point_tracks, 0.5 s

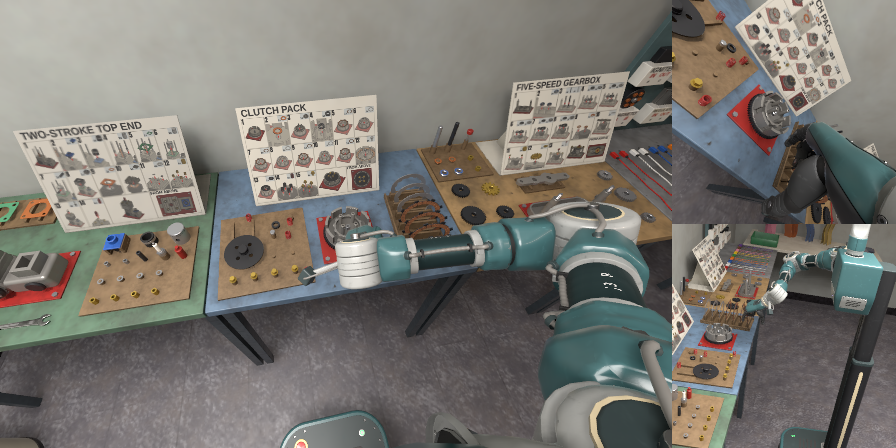R 73 84 671, 34 52 78, -16 -79 59, 57, tips 15 -2 125, 15 96 126, 6 44 74, -10 40 66, -21 39 60. Base. Head -11 53. Camera 1524, 0 -60 -80
0: (350.7, 233.7, 0.576)
1: (369.7, 273.4, 0.648)
2: (362.4, 245.0, 0.693)
3: (0.015, -0.002, 0.125)
4: (0.015, 0.096, 0.126)
5: (0.006, 0.044, 0.074)
6: (-0.010, 0.040, 0.066)
7: (-0.021, 0.039, 0.060)
base: (0.000, 0.000, 0.000)
head: (-0.192, 0.924)

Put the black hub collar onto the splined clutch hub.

0: (329.0, 223.5, 0.587)
1: (351.6, 255.8, 0.671)
2: (341.4, 235.3, 0.704)
3: (0.015, 0.009, 0.117)
4: (0.015, 0.085, 0.118)
5: (0.006, 0.044, 0.073)
7: (-0.021, 0.040, 0.059)
